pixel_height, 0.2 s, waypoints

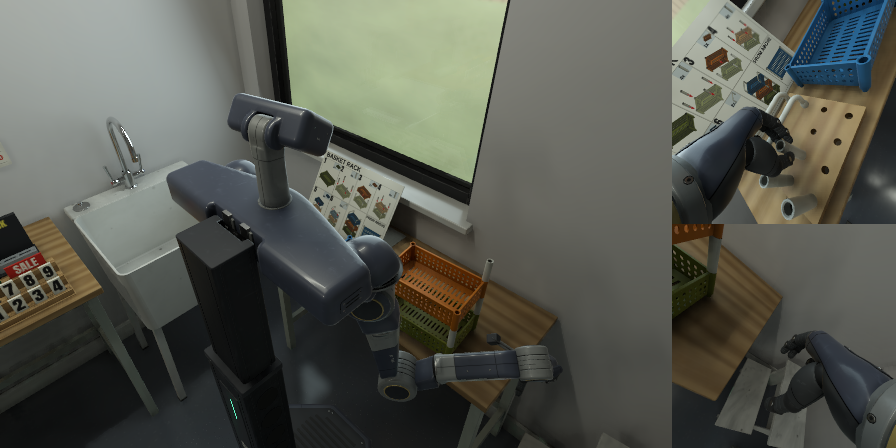R 465 1006 621, 0 100 0, 72 0 70, 76, tips 15 1 125, 24 92 126, 6 92 125, -10 40 66, -21 39 59. L -170 1056 1313, 0 100 0, -98 0 -17, 10, tips 15 -35 124, 24 -60 125, 6 -61 125, -10 -40 63, -21 -39 57. Base. Camera 1138, -2 62 79, 100 3 0

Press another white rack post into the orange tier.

R527379132500500500499t500500500i500500500m500500500r500500501l500500501 L299228089500500500490t502479491i498512495m500512494r500500497l501499498 B500500500
